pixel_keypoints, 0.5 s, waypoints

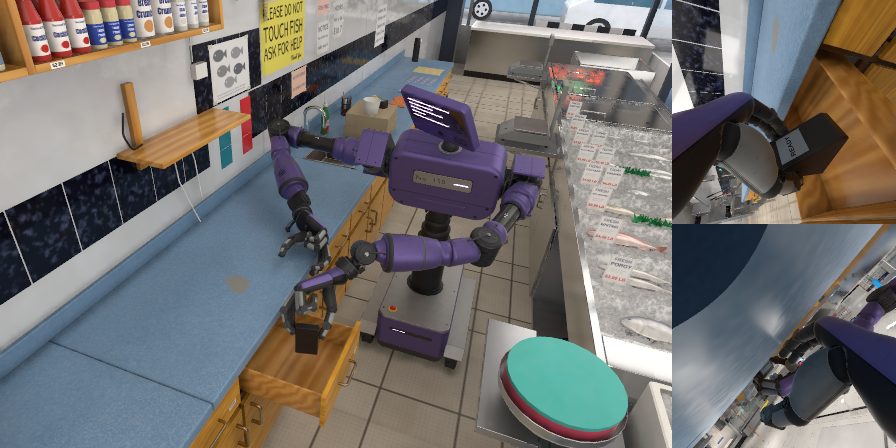R -151 150 1836, -37 55 -75, 89 44 -12, 117, tips 26 10 218, 42 153 219, 11 153 220, -17 70 116, -37 68 105. L -100 371 1580, -17 97 -15, 98 15 -8, 74, tips 27 -30 218, 41 -131 219, 11 -130 219, -18 -75 98, -39 -73 89. Camera 1893, 5 -85 -53

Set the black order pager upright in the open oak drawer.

R475530499447542499479566497i500500500m500500500r500501499l501500500 L477635524482688528460682527t501474496i499513498m500511497r500500500l501500500
